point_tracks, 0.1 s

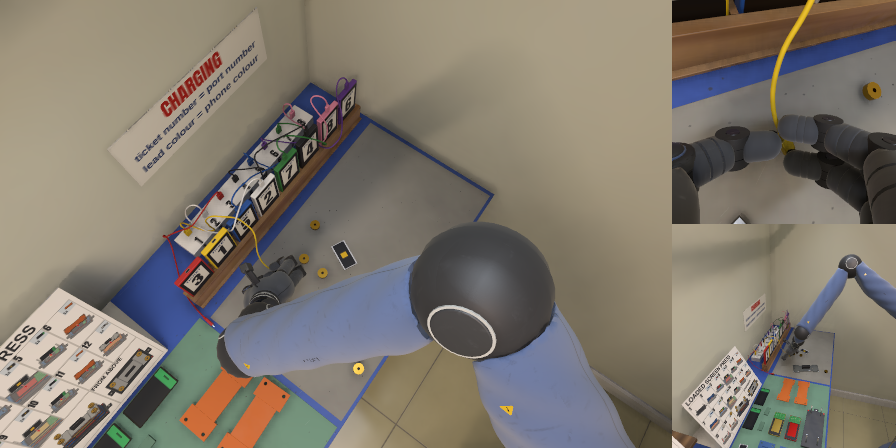R -142 113 1037, -2 -25 97, 86 -49 -11, 0, tips 0 -14 158, 15 5 160, -15 11 159. Base. Camera 1880, 1 -35 -94
0: (268.2, 291.1, 0.920)
1: (271.2, 273.0, 1.038)
2: (278.3, 268.9, 1.036)
3: (0.000, -0.014, 0.158)
4: (0.015, 0.005, 0.160)
5: (-0.015, 0.011, 0.159)
base: (0.000, 0.000, 0.000)

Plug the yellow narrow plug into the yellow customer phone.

0: (268.5, 291.0, 0.918)
1: (270.6, 273.1, 1.036)
2: (277.7, 268.9, 1.034)
3: (0.000, -0.011, 0.156)
4: (0.015, 0.003, 0.158)
5: (-0.015, 0.008, 0.158)
